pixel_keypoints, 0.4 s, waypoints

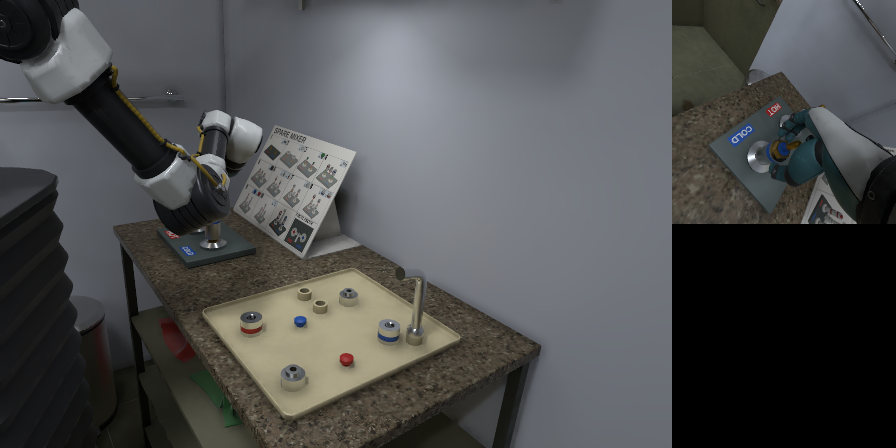R -305 -30 1155, -4 94 35, -81 -24 54, 43, tips 15 18 124, 24 76 125, 6 76 125, -10 40 66, -21 39 59. Base. Camera 512, 5 -93 -36

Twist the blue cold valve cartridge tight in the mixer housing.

R373408500386480515366478487t500507500i499492500m500491500r500500500l500500500 B500500500
